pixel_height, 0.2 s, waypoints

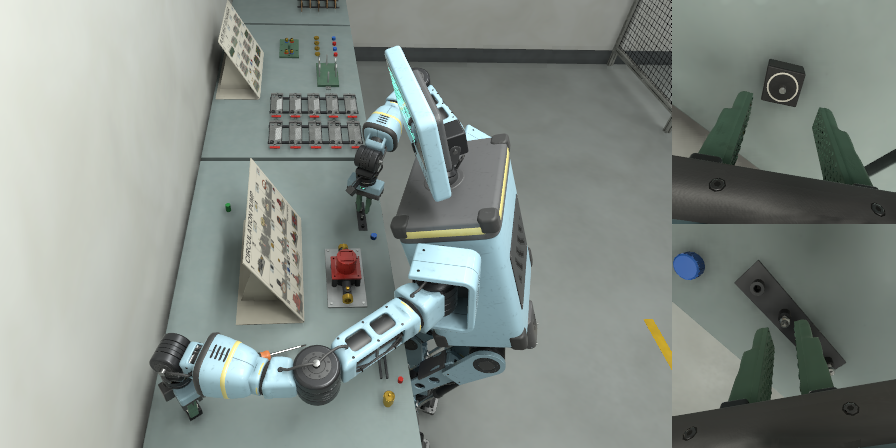R 143 1205 1293, 0 100 -1, -91 0 41, 18. L -300 1195 590, 0 100 0, 61 0 -79, 50. Base. Camera 1260, 3 70 71, 100 -4 0

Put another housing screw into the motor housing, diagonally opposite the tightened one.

R362207055500500500500 L186402065 B500500500
